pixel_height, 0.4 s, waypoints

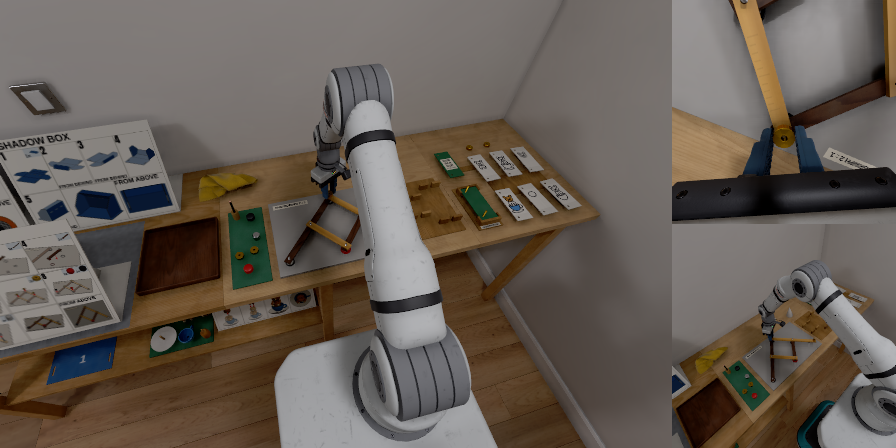R -23 747 696, 0 100 0, -71 0 -70, 24. Base. Head -14 53. Camera 803, 0 80 60, 100 0 0

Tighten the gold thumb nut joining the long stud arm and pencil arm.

R328191056500500500514
